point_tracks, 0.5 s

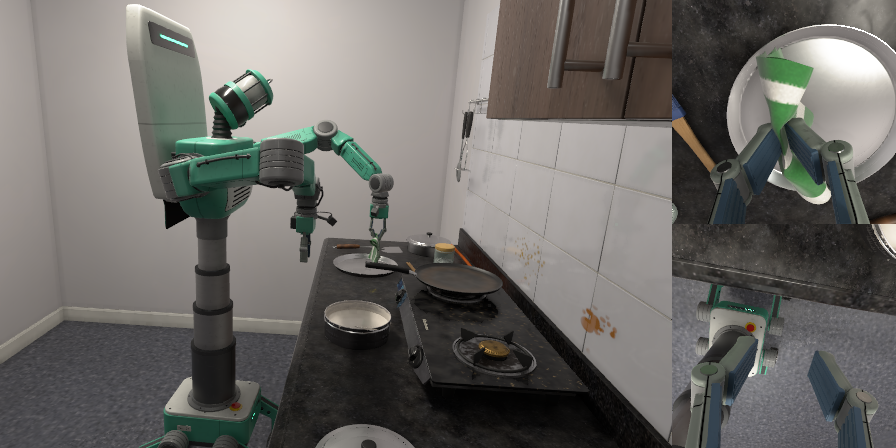R -97 102 1406, -4 97 23, -8 22 -97, 41. L 163 52 1768, -5 97 23, -99 -7 7, 5. Base. Camera 612, 5 -97 -23
0: (305.2, 218.1, 1.378)
1: (305.6, 252.5, 1.435)
2: (302.7, 258.2, 1.376)
10: (378.3, 206.5, 1.740)
11: (372.8, 235.9, 1.769)
12: (379.2, 236.4, 1.767)
base: (0.000, 0.000, 0.000)

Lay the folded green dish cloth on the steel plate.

0: (305.3, 218.2, 1.379)
1: (305.6, 252.5, 1.436)
2: (302.7, 258.2, 1.377)
10: (388.5, 204.3, 1.805)
11: (383.8, 232.7, 1.834)
12: (388.7, 233.0, 1.832)
